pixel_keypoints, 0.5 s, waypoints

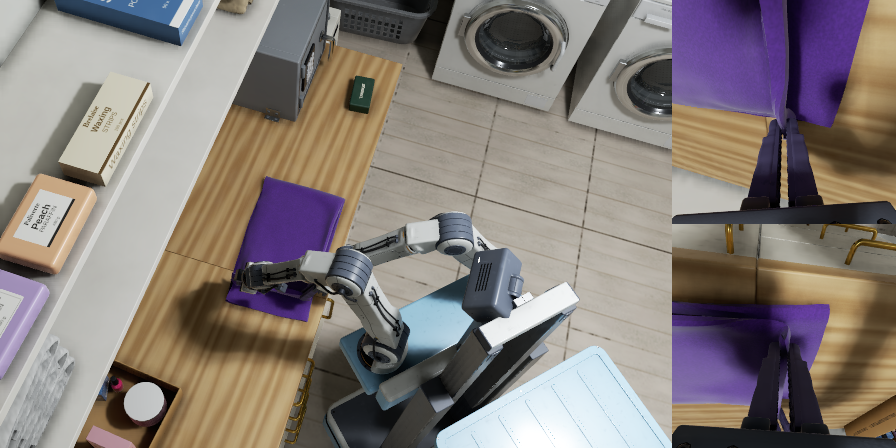R -89 202 2073, -50 44 75, -20 78 -59, 8. L -272 161 2077, -35 12 93, -20 96 -20, 5. Camera 2822, 8 -47 -88

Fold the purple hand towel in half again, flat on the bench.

R487589506468608505466616507 L415587507404594507405586506
